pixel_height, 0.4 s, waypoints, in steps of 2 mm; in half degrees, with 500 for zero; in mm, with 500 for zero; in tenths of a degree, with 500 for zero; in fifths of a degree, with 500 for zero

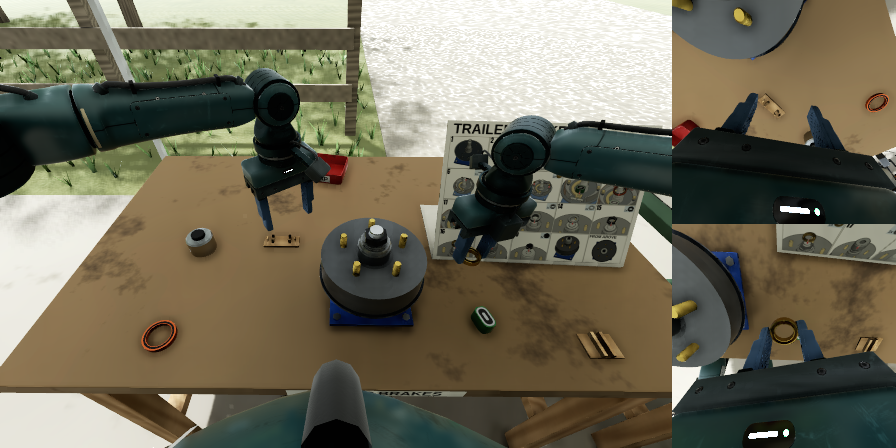R 237 401 341, -1 100 0, 97 1 26, 36. L -87 364 403, 0 100 0, -82 0 -57, 70. Base. Head 0 44. Camera 1337, 0 70 72, 100 0 0

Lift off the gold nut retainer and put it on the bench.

R486278433500500500489 L330207504499534499500 B500500500
